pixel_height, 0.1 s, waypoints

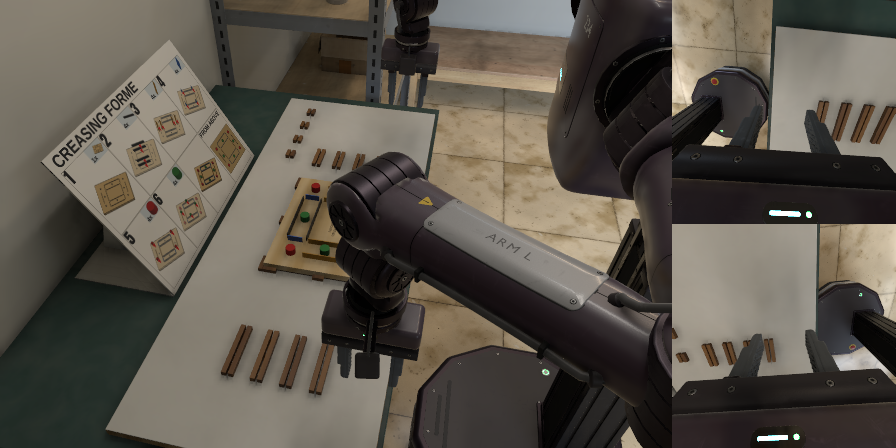R 147 594 1033, 0 100 0, 97 0 -22, 50. L 40 604 381, 0 100 0, -98 0 22, 50. Base. Camera 733, 0 68 73, 100 0 0

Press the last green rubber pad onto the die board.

done
